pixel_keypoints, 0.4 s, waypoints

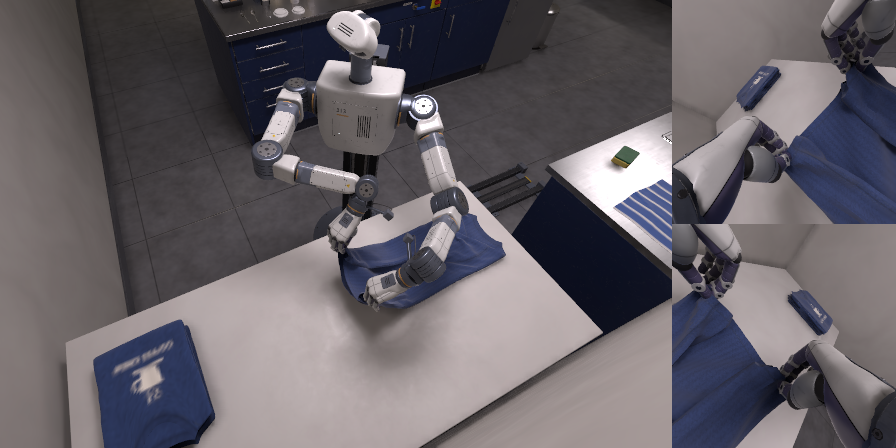R 27 78 1185, -3 61 79, -69 56 -46, 0, tips 13 47 121, 20 58 126, 4 57 125, -13 50 122, -28 52 109. L 121 217 1084, -5 60 80, 99 -9 12, 0, tips 18 -51 120, 18 -58 126, 4 -51 123, -13 -50 122, -28 -52 109. Base. Camera 1183, 0 -59 -81

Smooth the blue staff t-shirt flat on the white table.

R518482484516516484512522484t507528484i499478490m501490495r500500500l500501500 L556561481551591483545592483t502477486i501523490m500505497r500500500 B500500500
